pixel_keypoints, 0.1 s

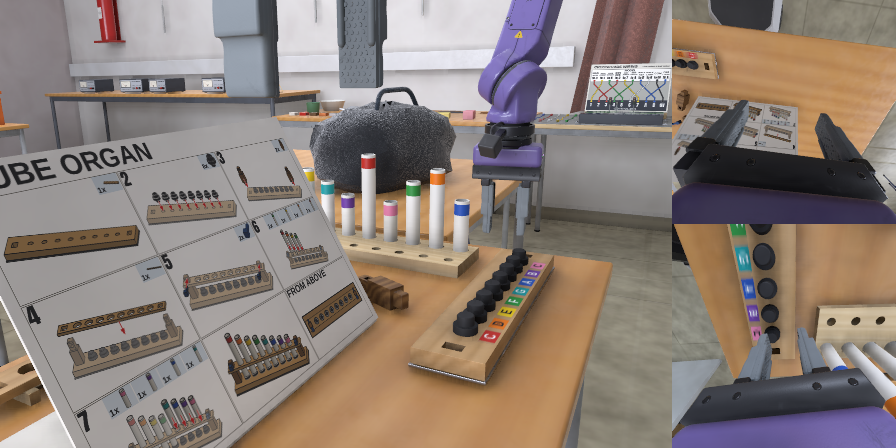R 256 1 872, 3 96 27, -93 -8 36, 38. L -13 -87 327, 3 96 27, -56 24 -80, 94. Base. Camera 330, -2 -96 -27

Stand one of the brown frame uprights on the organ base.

R645381497660499504624498491 L466066501 B500500500
